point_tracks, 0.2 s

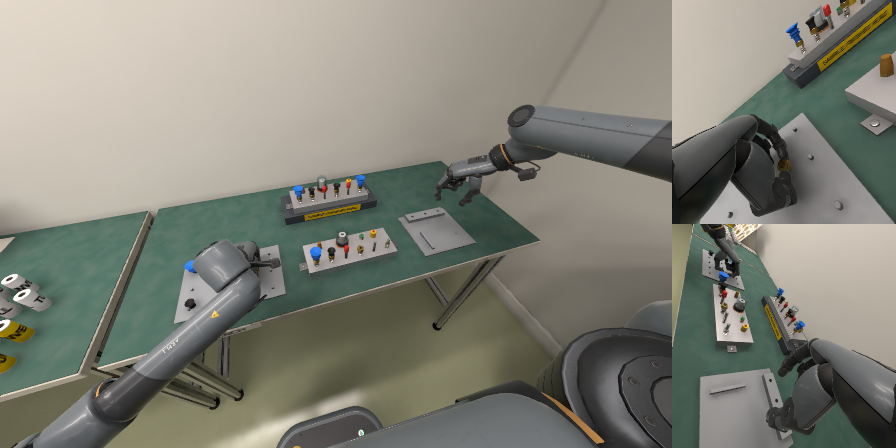R 327 -74 637, -4 70 72, -88 -36 31, 29, tips 17 15 123, 26 77 125, 6 44 75, -13 40 67. L -221 127 615, 0 68 73, 29 70 -65, 7, tips 17 -28 108, 25 -59 109, 6 -44 74, -13 -40 66. Base. Head -14 45. Camera 537, 0 -71 -71
0: (469.8, 158.9, 0.551)
1: (459.0, 199.7, 0.630)
2: (441.2, 194.1, 0.645)
3: (0.017, 0.015, 0.123)
4: (0.026, 0.077, 0.125)
5: (0.006, 0.044, 0.075)
6: (-0.013, 0.040, 0.067)
10: (241.3, 242.3, 0.527)
11: (254.8, 273.4, 0.607)
12: (254.2, 265.3, 0.624)
13: (0.017, -0.028, 0.108)
14: (0.025, -0.059, 0.109)
15: (0.006, -0.044, 0.074)
16: (-0.013, -0.040, 0.066)
base: (0.000, 0.000, 0.000)
head: (-0.239, 0.784)

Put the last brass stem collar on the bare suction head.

0: (469.8, 158.8, 0.551)
1: (459.1, 199.7, 0.630)
2: (441.2, 194.1, 0.645)
4: (0.027, 0.077, 0.125)
5: (0.006, 0.044, 0.074)
10: (238.7, 232.8, 0.505)
11: (252.8, 265.4, 0.586)
12: (252.7, 259.2, 0.600)
13: (0.018, -0.032, 0.106)
14: (0.025, -0.055, 0.107)
15: (0.006, -0.044, 0.072)
16: (-0.013, -0.040, 0.063)
